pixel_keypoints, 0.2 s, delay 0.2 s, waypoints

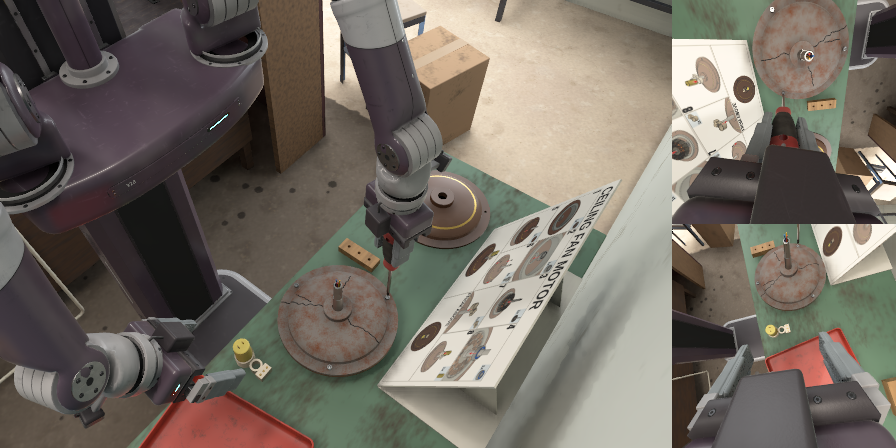R -173 176 692, 39 15 91, 73 54 -41, 94. L 87 37 794, 0 60 80, -56 -66 50, 33. Base. Camera 865, 0 -60 -80

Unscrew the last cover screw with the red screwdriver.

R308705500347654500400735500 L562464507547521504561552508 B500500500
